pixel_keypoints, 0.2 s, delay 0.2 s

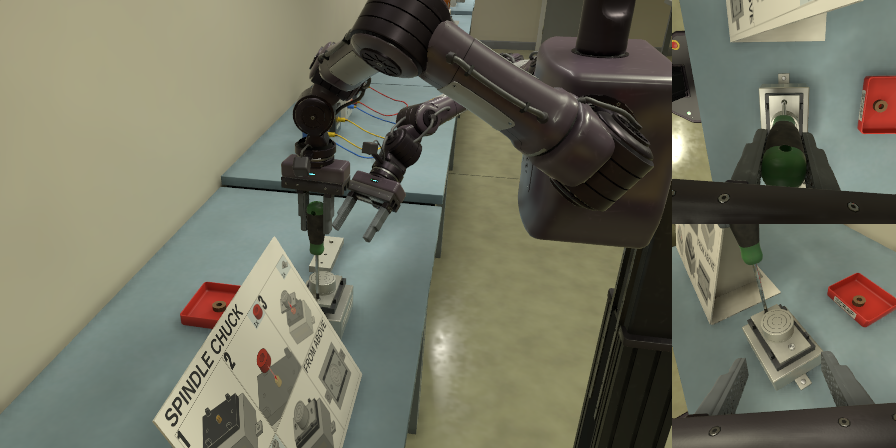R 35 11 1262, -51 82 -26, -77 -29 57, 70. L -35 1 1110, 0 89 45, -95 -14 28, 31. Base. Camera 741, 0 -89 -45

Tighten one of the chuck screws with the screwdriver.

R545436500 L478407502476497503482503503 B500500500
